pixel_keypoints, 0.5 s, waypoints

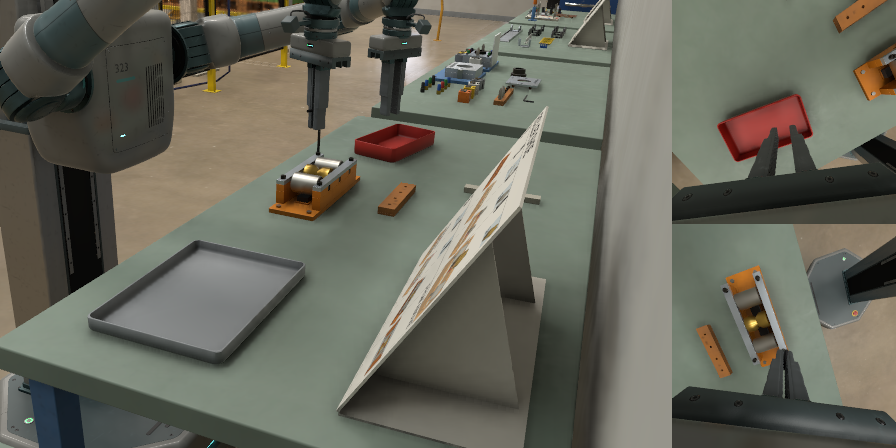R -39 -202 1347, -5 92 39, -66 -33 68, 4. L 124 -264 1552, -6 92 39, -72 23 -65, 22. Base. Camera 467, 5 -92 -39

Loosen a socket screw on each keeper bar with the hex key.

R484244494485338496479334494 L557249500
